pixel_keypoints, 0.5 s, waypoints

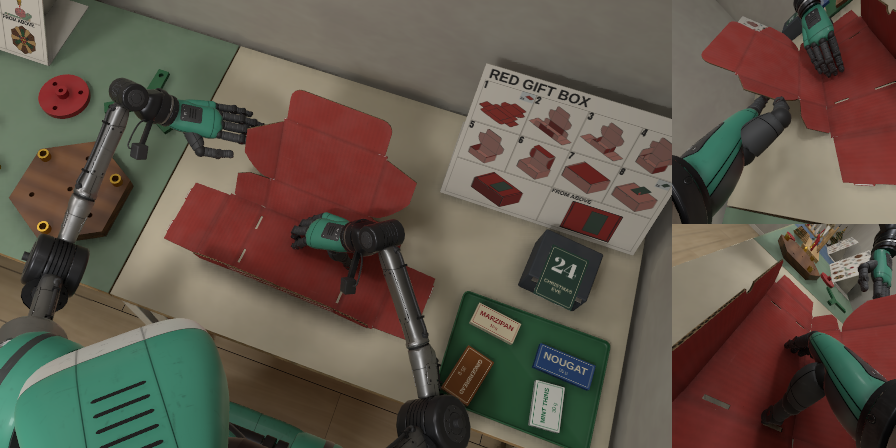R -29 62 1293, -4 36 93, -91 -39 11, 96, tips 15 -13 122, 21 106 124, 4 106 125, -13 107 122, -28 104 102. L -246 -157 1292, 10 32 94, -100 3 9, 45, tips 55 -92 69, 29 -149 89, 4 -154 102, -17 -145 97, -38 -123 85. Base. Camera 1226, 2 -40 -92

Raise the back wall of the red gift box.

R486520516510565514462536514t493507501i500500500m503494502r500500500l500500500 L378345573383386567409377567t500500500i499512514m500500499r500500500l500500500 B500500500
